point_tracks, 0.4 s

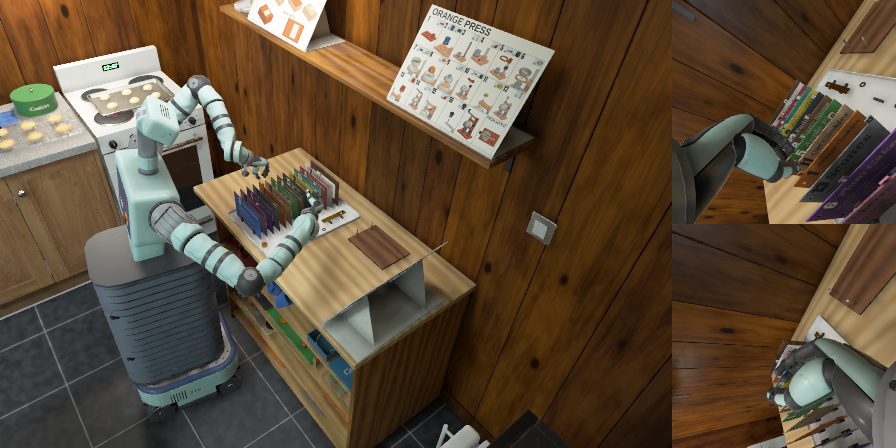R -91 -118 1862, -33 -81 48, 63 19 76, 18, tips 12 24 105, 18 55 105, 3 54 105. L -297 -190 1986, -6 62 79, -81 43 -40, 10, tips 13 -28 105, 18 -51 105, 3 -50 105. Base. Camera 1391, 3 -76 -65
0: (320.8, 217.1, 1.804)
1: (307.1, 190.0, 1.848)
2: (313.9, 192.4, 1.877)
3: (0.012, 0.024, 0.105)
4: (0.018, 0.055, 0.105)
5: (0.003, 0.054, 0.105)
10: (258.5, 153.3, 1.892)
11: (257.1, 176.8, 1.980)
12: (263.6, 173.8, 1.992)
13: (0.013, -0.028, 0.105)
14: (0.018, -0.051, 0.105)
15: (0.003, -0.050, 0.105)
base: (0.000, 0.000, 0.000)

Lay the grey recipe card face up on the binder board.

0: (321.0, 217.1, 1.804)
1: (307.3, 189.9, 1.847)
2: (314.1, 192.4, 1.876)
4: (0.018, 0.055, 0.106)
10: (257.6, 165.1, 1.942)
11: (256.1, 187.4, 2.030)
12: (262.5, 184.4, 2.042)
13: (0.013, -0.028, 0.104)
15: (0.004, -0.050, 0.105)
